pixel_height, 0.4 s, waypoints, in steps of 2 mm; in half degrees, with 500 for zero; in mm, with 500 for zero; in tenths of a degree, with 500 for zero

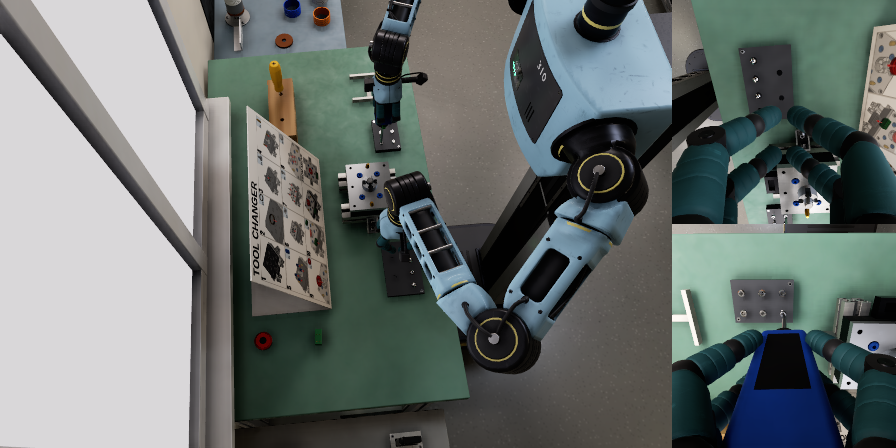R 96 1097 799, 1 100 1, 10 1 -100, 31, tips 20 -23 129, 19 24 130, -19 26 130, -19 -25 130. L 107 1073 441, 0 100 -1, -100 0 -1, 3, tips 19 10 131, 19 -10 131, -19 -9 131, -19 10 131. Base. Camera 2106, -2 91 41, 100 2 0

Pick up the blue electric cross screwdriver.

R384110504500500500485t499524489i500462478m500462481r500537481 L396240517500500500499t500500499i500501500m500500500r500500500 B500500500
